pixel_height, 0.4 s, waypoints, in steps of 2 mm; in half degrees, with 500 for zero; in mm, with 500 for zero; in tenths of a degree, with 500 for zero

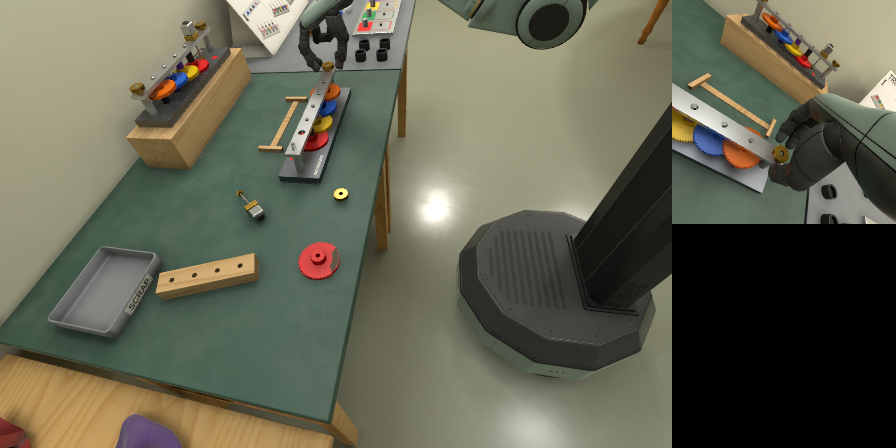R -79 391 801, 0 100 1, -96 0 27, 35, tips 20 28 148, 31 83 150, 8 83 149, -13 48 79. Base. Camera 1310, -12 78 61, 99 15 0

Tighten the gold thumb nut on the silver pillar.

R326061460499432500499t500499500i500499500m500500500r500500500 B500500500
